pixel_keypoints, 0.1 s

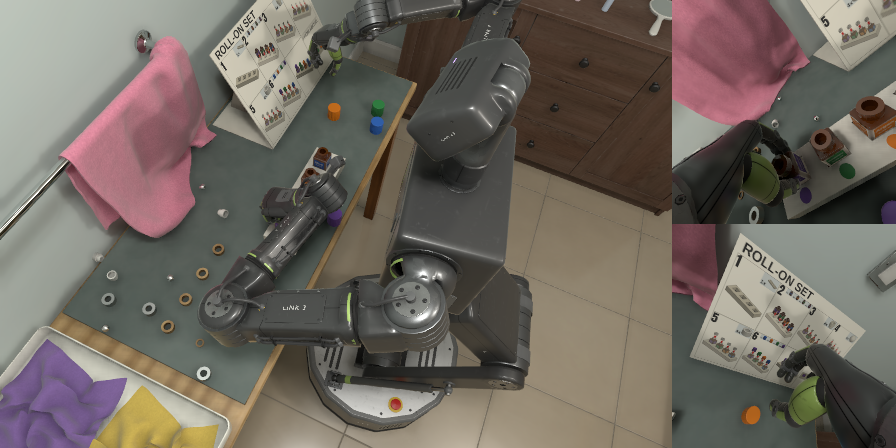R -26 -400 1206, -6 50 87, -77 -57 28, 33, tips 15 23 124, 23 71 125, 6 71 125, -10 41 66, -21 39 60. L -125 -15 1119, -9 50 86, 91 40 -14, 31, tips 16 -19 124, 23 -66 126, 7 -66 125, -10 -42 56, -22 -42 51. Base. Camera 1836, 6 -49 -87

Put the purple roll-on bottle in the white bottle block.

R491204500498273499480256501t500500500i500500500m500500501r500500500l500499500 L446446502453494502440484500t504456482i498525490m499519492r500500500l501500501
